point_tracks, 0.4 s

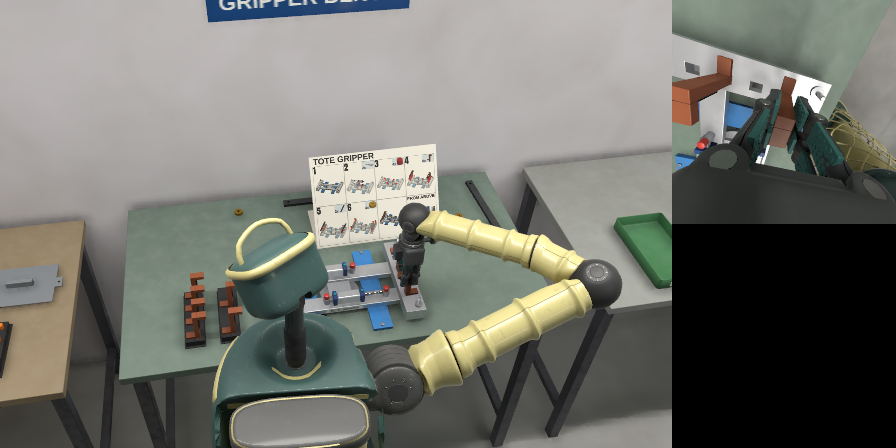R 209 154 1958, -1 73 69, 18 67 -72, 19. Base. Camera 1568, 2 -73 -68
0: (410.3, 246.8, 1.876)
1: (405.2, 271.0, 1.972)
2: (408.7, 280.9, 1.944)
base: (0.000, 0.000, 0.000)

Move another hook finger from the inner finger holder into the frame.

0: (410.0, 247.3, 1.877)
1: (404.3, 269.8, 1.978)
2: (409.0, 282.9, 1.940)
